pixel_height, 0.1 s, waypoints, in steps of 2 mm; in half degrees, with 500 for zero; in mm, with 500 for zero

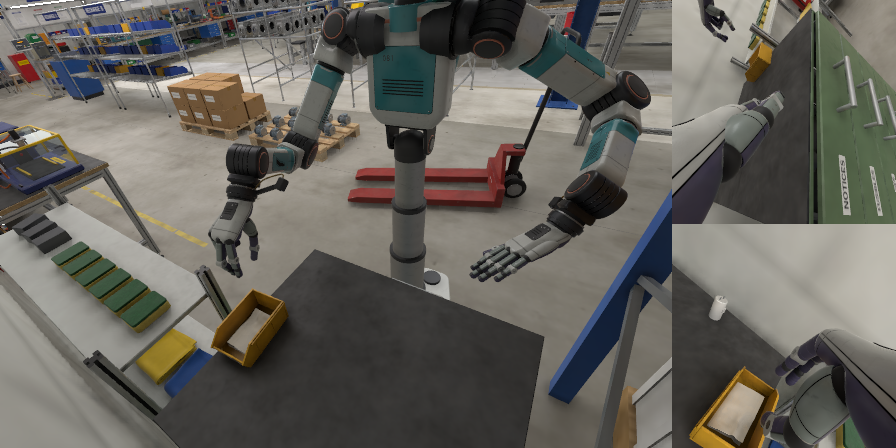R -256 466 487, 2 99 -17, -44 -14 -89, 42, tips 15 20 122, 24 78 124, 6 76 123, -8 32 79, -18 32 70. L 333 570 469, -7 96 -28, 100 7 0, 26, tips 55 -104 74, 27 -140 92, 4 -150 97, -18 -142 93, -39 -121 80. Camera 1643, -7 62 78, 99 12 0

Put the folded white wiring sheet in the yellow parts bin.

R246257593510500495504t500498500i500499499m500502500r500499499l500500500 L517278536501500499499t500500500i500500500m500500500r500500500l500500500
